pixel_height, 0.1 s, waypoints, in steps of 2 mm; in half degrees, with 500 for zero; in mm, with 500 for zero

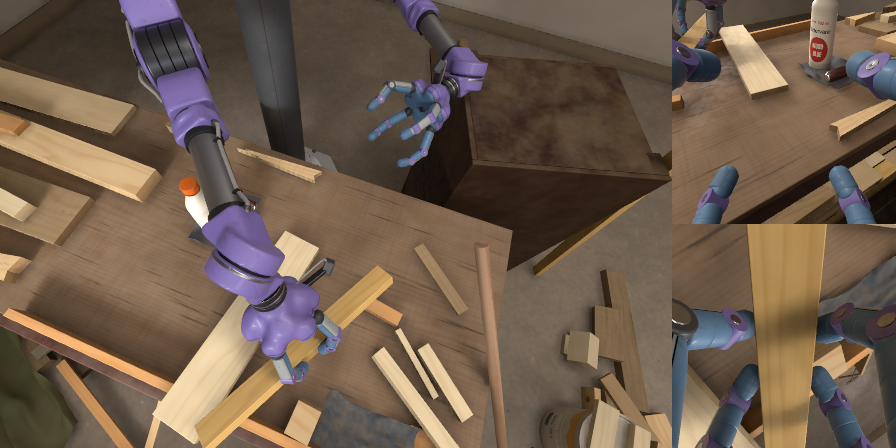R -45 649 46, 24 91 -33, -10 -31 -94, 59, tips 0 -40 178, 38 4 177, 4 38 177, -36 -4 178. L 146 598 526, -77 15 -62, -54 -66 52, 136, tips 0 77 179, 78 0 178, 0 -78 179, -78 0 179. Camera 1500, 3 90 43, 100 -3 0

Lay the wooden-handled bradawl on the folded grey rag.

R307346423502504501485t500513495i485484494m484485494r519516492 L388134451500500500500t500500500i500500500m500500500r499500500
